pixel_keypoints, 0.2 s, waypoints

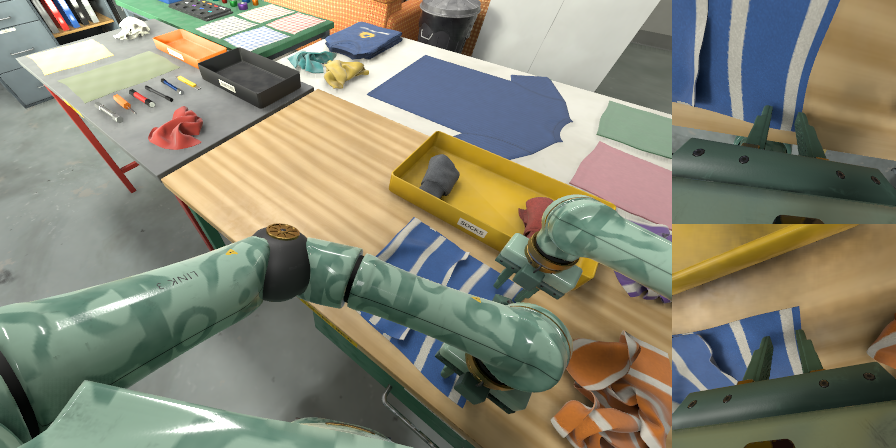R 348 130 575, 0 62 79, 72 55 -43, 32. L 204 258 476, 0 62 79, 76 51 -40, 32. Base. Head 10 52. Camera 1405, 0 -62 -79

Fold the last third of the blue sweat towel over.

R703551504657585503682611503 L649704509 B500500500
